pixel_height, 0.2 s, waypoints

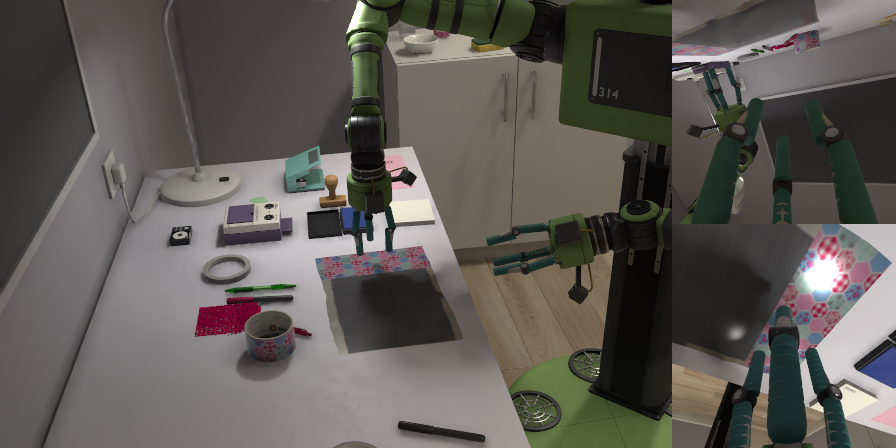R 17 740 1261, 0 100 0, -93 0 38, 51. L 221 671 1070, -96 26 10, -4 24 -97, 46. Camera 801, -4 48 88, 100 7 0

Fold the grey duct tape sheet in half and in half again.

R372243060500500500500 L548278130526444504499
